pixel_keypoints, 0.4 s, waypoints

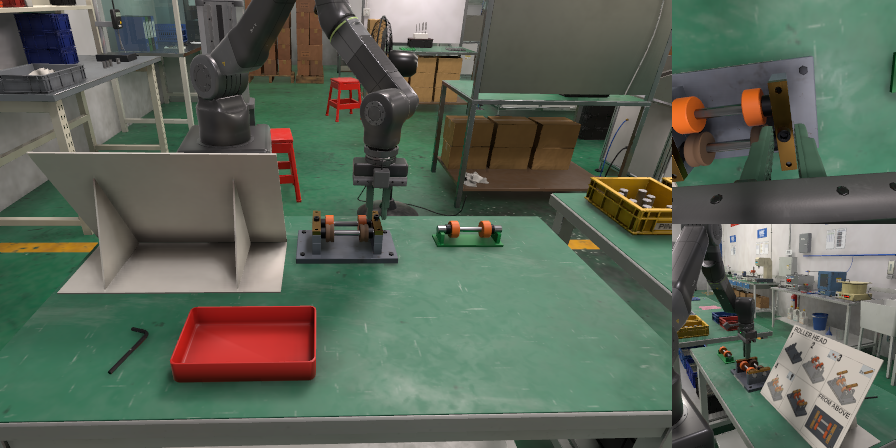R 89 -24 947, -2 89 46, 100 2 1, 20. Base. Camera 504, 2 -89 -46

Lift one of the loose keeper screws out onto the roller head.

R543405500533477515545488484 B500500500
